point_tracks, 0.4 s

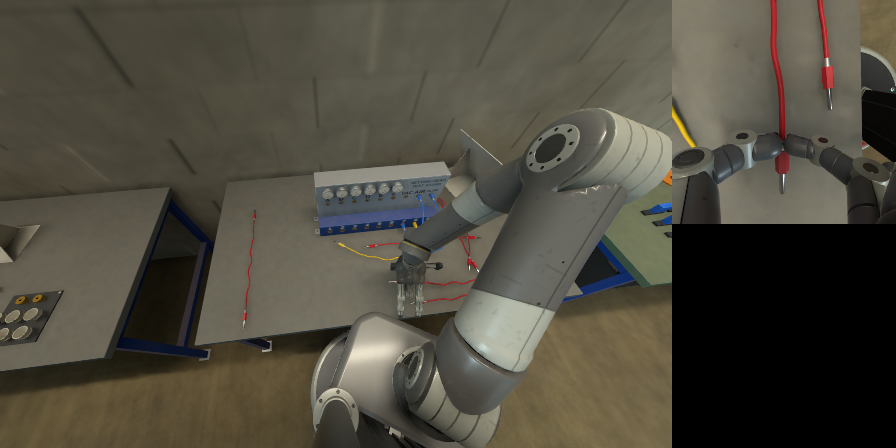R 268 226 861, 13 60 79, -8 80 -59, 0, tips 0 -14 158, 30 117 163, 0 10 161, -30 117 163. Base. Head 24 56. Camera 1698, 0 -55 -83
0: (408.7, 268.1, 0.766)
1: (404.3, 279.2, 0.867)
2: (404.9, 284.3, 0.855)
3: (0.000, -0.014, 0.158)
4: (0.030, 0.117, 0.163)
5: (0.000, 0.010, 0.161)
6: (-0.030, 0.117, 0.163)
base: (0.000, 0.000, 0.000)
head: (0.412, 0.986)

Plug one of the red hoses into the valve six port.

0: (398.6, 248.9, 0.745)
1: (395.2, 263.1, 0.845)
2: (393.9, 267.6, 0.834)
3: (0.000, -0.010, 0.156)
5: (0.000, 0.004, 0.158)
